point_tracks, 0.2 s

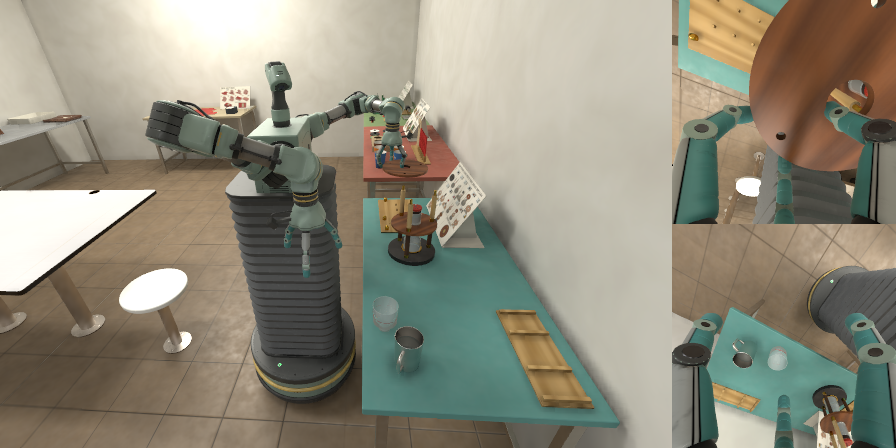R -66 75 845, 4 87 50, 6 -50 86, 142, tips 0 -82 147, 71 41 147, -71 41 147. L 247 -273 1449, 4 87 50, 75 31 -58, 79, tips 0 56 146, 38 -21 146, -38 -21 146. Base. Camera 867, -4 -86 -50
0: (306.3, 211.3, 0.785)
1: (305.7, 270.9, 0.775)
2: (313.8, 235.1, 0.915)
3: (0.000, -0.082, 0.147)
4: (0.071, 0.041, 0.147)
5: (-0.071, 0.041, 0.147)
10: (391.1, 136.0, 1.389)
11: (399.3, 164.8, 1.421)
12: (380.5, 160.5, 1.478)
13: (0.000, 0.056, 0.146)
14: (0.038, -0.021, 0.146)
15: (-0.038, -0.021, 0.146)
base: (0.000, 0.000, 0.000)

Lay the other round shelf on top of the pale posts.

0: (306.6, 213.0, 0.783)
1: (306.1, 272.8, 0.773)
2: (314.1, 236.4, 0.913)
10: (391.5, 136.1, 1.385)
11: (398.2, 164.6, 1.421)
12: (382.3, 160.9, 1.470)
13: (0.000, 0.023, 0.141)
14: (0.018, 0.003, 0.137)
15: (-0.019, 0.002, 0.138)
base: (0.000, 0.000, -0.001)
